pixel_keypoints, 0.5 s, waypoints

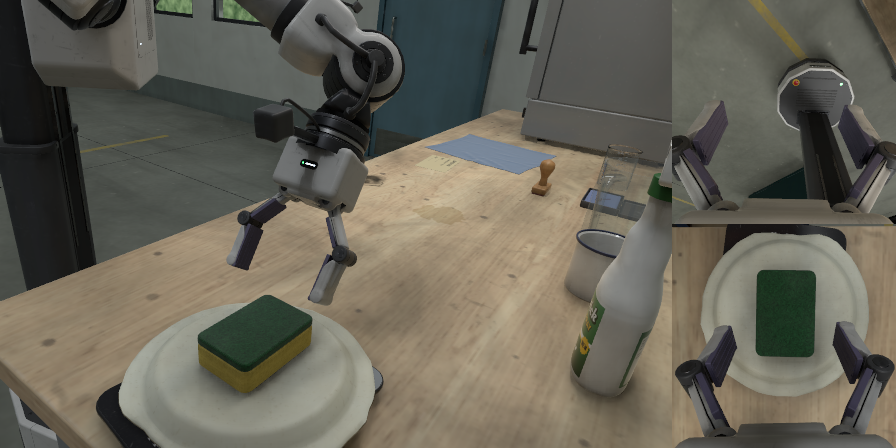R -55 53 445, -37 92 -10, -84 -29 46, 86. L -40 -494 1343, -8 90 42, 17 43 -89, 96. Camera 346, 8 -91 -42

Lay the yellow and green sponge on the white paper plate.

R507295484505490484418446482 L488171500488243500482237500
